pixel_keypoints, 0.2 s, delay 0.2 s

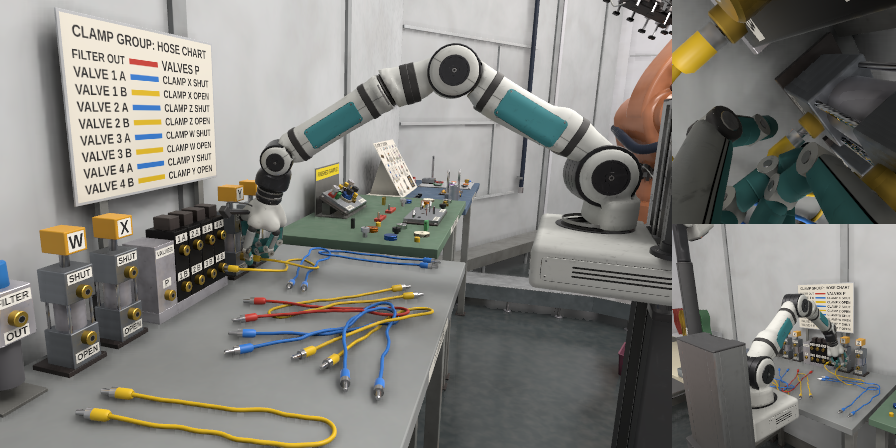R -194 76 1210, -26 88 39, 36 -29 89, 28, tips 0 -22 147, -20 7 93, 12 17 146, -13 18 147, 12 4 124. Base. Camera 393, 1 -98 -22

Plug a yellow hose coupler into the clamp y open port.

R437480499419550501426541497t500501500i500500501m500500500r500500501l500500500 B500500500
